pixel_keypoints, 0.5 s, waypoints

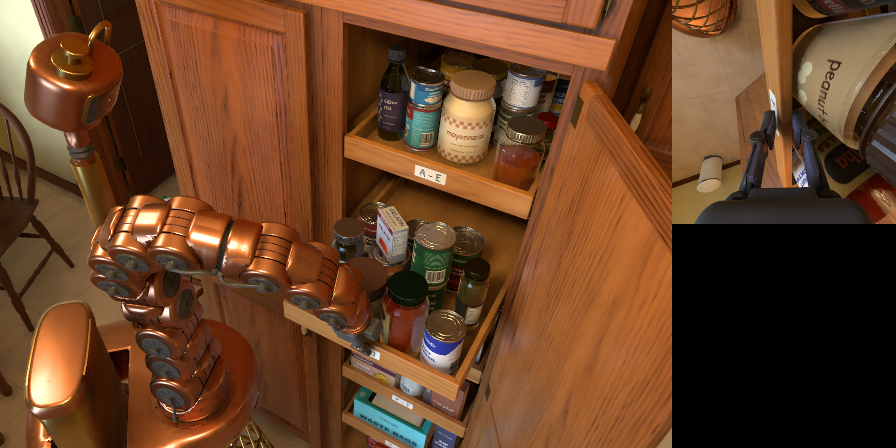R 61 225 1083, 25 51 82, 48 -80 35, 21. Camera 2085, 0 -75 -66

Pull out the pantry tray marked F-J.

R478714418495752429499736423
